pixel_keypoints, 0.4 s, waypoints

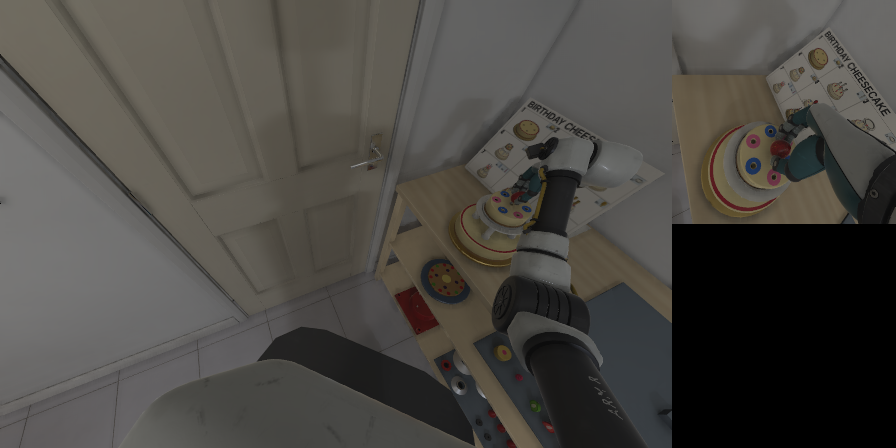R 496 -77 670, -11 57 81, 42 -71 56, 23, tips 16 26 124, 24 63 125, 6 65 125, -10 43 56, -22 41 51. Base. Camera 696, 0 -60 -80

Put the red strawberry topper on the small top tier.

R716408512679464516679453503t501513497i499494498m500494498r500500500l500500500 B500500500
